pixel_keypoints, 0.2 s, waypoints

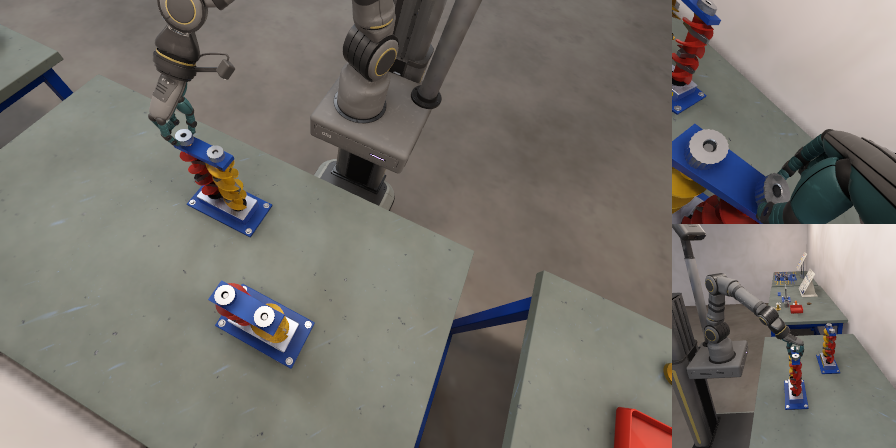R -301 -174 588, -8 42 91, -60 71 -38, 14, tips 13 20 104, 13 56 105, 6 37 53. Base. Camera 1502, 8 -42 -90

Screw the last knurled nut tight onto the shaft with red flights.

R318290501352362496342371505t502511498i502488497m500500500 B500500500
